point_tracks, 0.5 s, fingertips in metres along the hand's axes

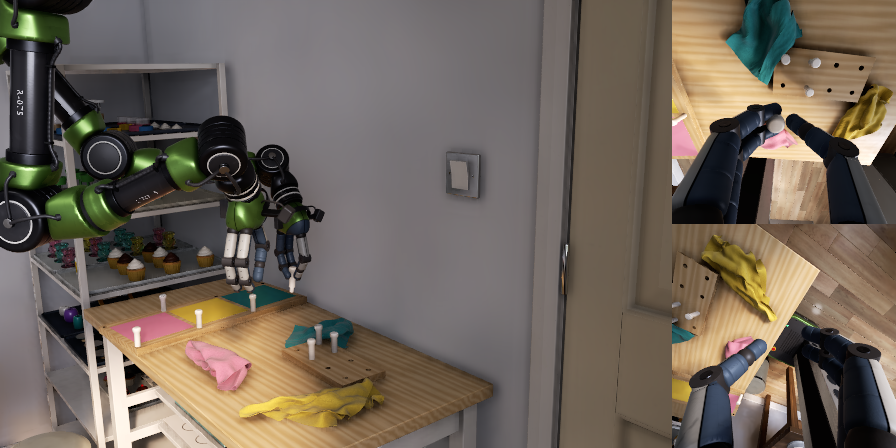R -142 90 1107, 2 98 21, -31 21 -93, 38, tips 0 -28 145, 12 27 146, -12 27 147. L -90 103 1439, 3 98 21, 60 16 -79, 4, tips 0 11 145, 12 -11 147, -12 -10 147. Base. Camera 1383, -3 -98 -21
0: (245.9, 206.4, 1.082)
1: (257.0, 272.3, 1.134)
2: (242.0, 282.3, 1.080)
3 thumb: (0.000, -0.028, 0.145)
4 index: (0.012, 0.027, 0.146)
5 middle: (-0.012, 0.027, 0.147)
10: (291.4, 216.5, 1.413)
11: (296.7, 272.0, 1.430)
12: (290.6, 269.6, 1.449)
13 thumb: (0.000, 0.011, 0.145)
14 index: (0.012, -0.011, 0.147)
15 middle: (-0.012, -0.010, 0.147)
base: (0.000, 0.000, 0.000)

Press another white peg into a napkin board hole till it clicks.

0: (245.8, 206.3, 1.082)
1: (257.0, 272.2, 1.134)
2: (242.0, 282.1, 1.080)
5 middle: (-0.012, 0.026, 0.147)
10: (291.3, 216.4, 1.413)
11: (296.6, 271.8, 1.430)
12: (290.7, 269.5, 1.448)
13 thumb: (0.000, 0.010, 0.145)
14 index: (0.012, -0.006, 0.145)
15 middle: (-0.012, -0.013, 0.148)
